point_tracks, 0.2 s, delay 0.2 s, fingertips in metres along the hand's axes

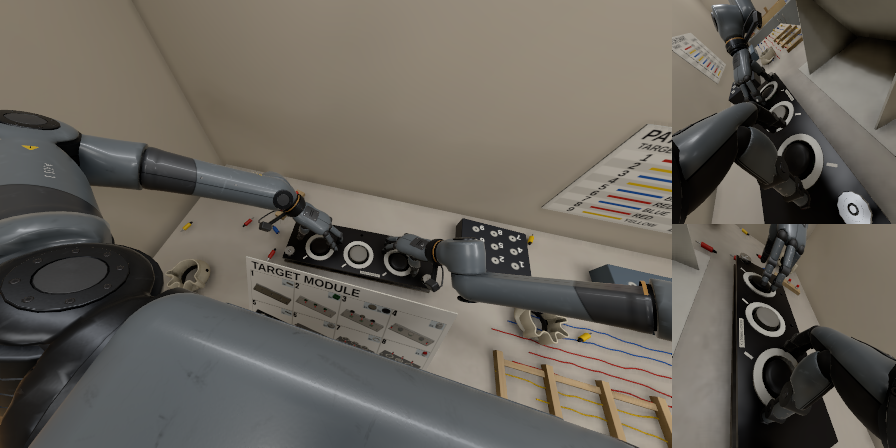R 194 112 683, -2 53 85, -66 -64 39, 88, tips 17 -5 124, 28 99 125, 6 99 125, -14 43 56. L -53 51 688, 1 54 84, -97 -19 14, 96, tips 17 13 122, 29 -102 125, 6 -107 125, -13 -40 66. Base. Head 17 57. Camera 692, 0 -54 -84
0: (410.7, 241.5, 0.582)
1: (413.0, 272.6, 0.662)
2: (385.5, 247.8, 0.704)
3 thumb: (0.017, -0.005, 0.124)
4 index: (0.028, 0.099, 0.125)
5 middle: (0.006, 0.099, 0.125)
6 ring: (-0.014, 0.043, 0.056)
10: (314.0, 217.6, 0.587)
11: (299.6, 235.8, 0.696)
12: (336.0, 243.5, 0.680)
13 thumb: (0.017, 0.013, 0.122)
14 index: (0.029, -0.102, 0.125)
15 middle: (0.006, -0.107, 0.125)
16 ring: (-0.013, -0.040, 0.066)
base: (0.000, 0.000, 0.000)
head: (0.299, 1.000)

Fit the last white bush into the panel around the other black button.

0: (410.5, 241.9, 0.584)
1: (410.0, 270.4, 0.669)
2: (387.8, 250.3, 0.703)
3 thumb: (0.018, 0.010, 0.126)
4 index: (0.028, 0.092, 0.126)
5 middle: (0.006, 0.092, 0.124)
6 ring: (-0.013, 0.043, 0.056)
10: (314.1, 217.6, 0.587)
11: (299.6, 235.8, 0.696)
12: (336.0, 243.5, 0.680)
14 index: (0.029, -0.106, 0.123)
15 middle: (0.006, -0.108, 0.125)
16 ring: (-0.013, -0.041, 0.066)
